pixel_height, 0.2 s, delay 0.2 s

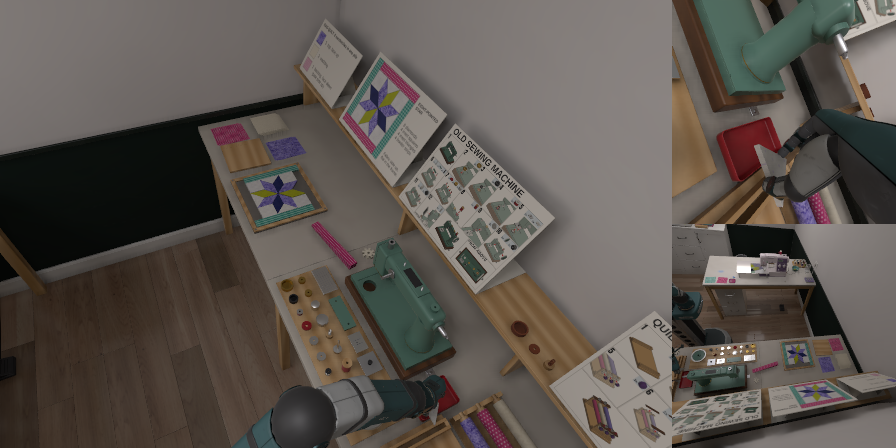R 330 1149 387, 20 96 -18, 67 0 75, 19, tips 15 22 124, 15 68 126, 7 44 69. Base. Camera 1247, 5 75 66, 100 -7 0

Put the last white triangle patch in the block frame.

R405413111499498500485t501506499i501494499m500500501 B500500500
